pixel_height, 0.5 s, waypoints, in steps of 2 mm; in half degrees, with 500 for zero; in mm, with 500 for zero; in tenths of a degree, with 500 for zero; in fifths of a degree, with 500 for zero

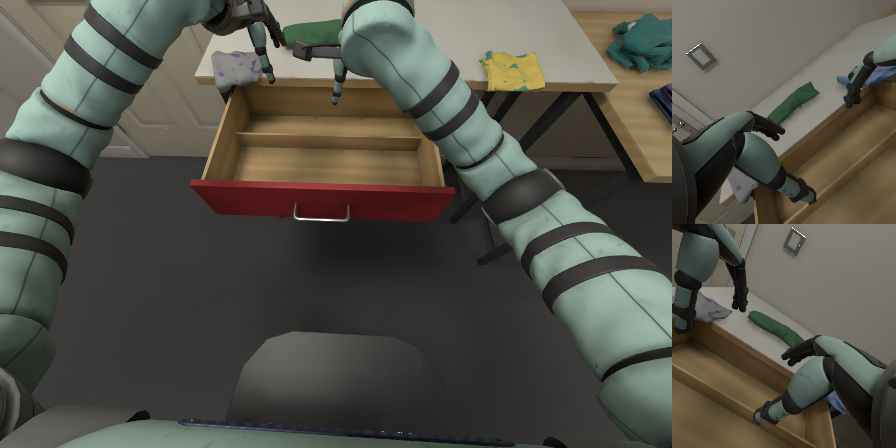R 0 292 438, -24 94 23, 12 -20 97, 73, tips 12 -3 105, 18 82 106, 4 82 105. L -114 274 471, 24 97 9, -11 12 -99, 79, tips 12 7 104, 18 -86 105, 3 -85 105. Base. Head 3 50. Camera 1244, -1 90 43, 100 1 0

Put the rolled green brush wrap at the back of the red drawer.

R339057482494501506508t501493499i500507499m500508500 L284053483500503491501t501504499i500497499m500495500 B500500500
